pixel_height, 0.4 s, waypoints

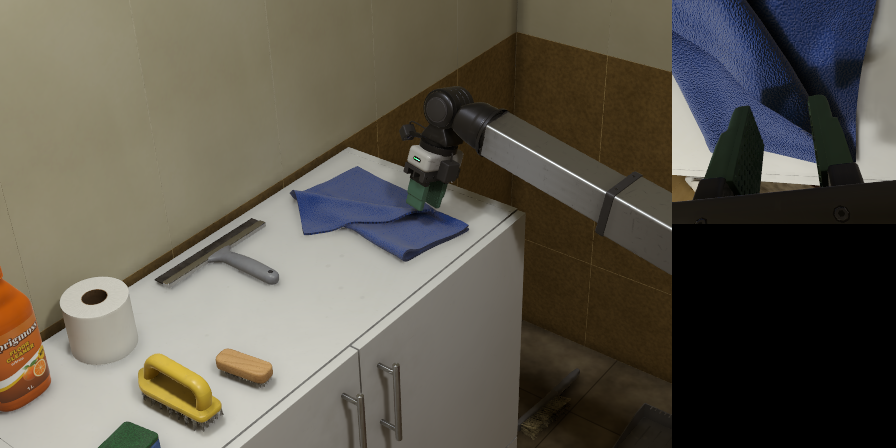R 96 1111 1759, -27 95 -15, 73 30 61, 34. Camera 1165, -3 55 84, 100 6 0

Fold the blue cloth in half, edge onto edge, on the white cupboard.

R381181095507490490500
